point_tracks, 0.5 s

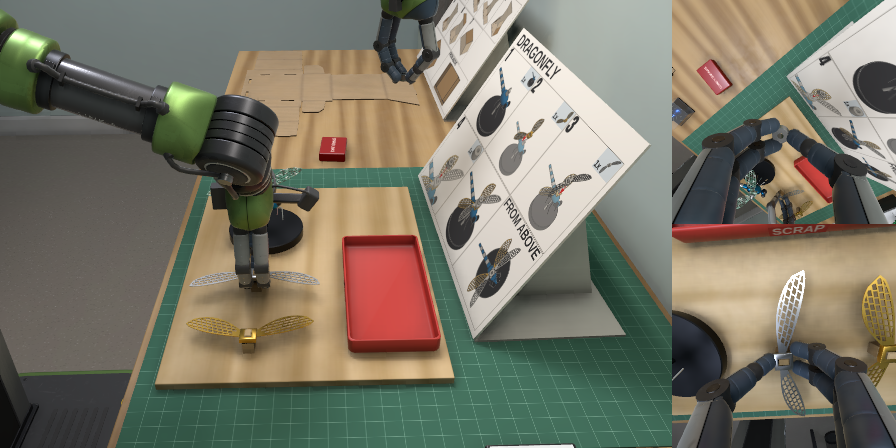R -106 62 833, 0 84 55, 5 55 -84, 15, tips 0 -17 145, 12 15 146, -12 15 146. L 108 -235 972, 0 84 55, 75 36 -55, 5, tips 0 11 144, 12 -13 145, -12 -8 145. Base. Camera 544, 0 -84 -54
0: (248.5, 191.9, 0.767)
1: (256.2, 262.1, 0.847)
2: (254.8, 277.9, 0.818)
3: (0.000, -0.017, 0.145)
4: (0.012, 0.015, 0.146)
5: (-0.012, 0.015, 0.146)
10: (409.0, -8.5, 0.907)
11: (410.8, 73.6, 0.965)
12: (397.8, 70.0, 0.979)
13: (0.000, 0.011, 0.144)
14: (0.012, -0.013, 0.145)
15: (-0.012, -0.008, 0.145)
base: (0.000, 0.000, 0.000)

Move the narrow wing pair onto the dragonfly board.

0: (249.0, 193.5, 0.769)
1: (256.5, 266.6, 0.843)
2: (255.7, 275.8, 0.826)
3: (0.000, -0.006, 0.141)
4: (0.012, 0.007, 0.144)
5: (-0.012, 0.007, 0.144)
10: (409.1, -8.4, 0.907)
11: (409.7, 73.3, 0.967)
12: (398.9, 70.3, 0.978)
13: (0.000, -0.005, 0.137)
14: (0.012, 0.004, 0.138)
15: (-0.012, 0.001, 0.141)
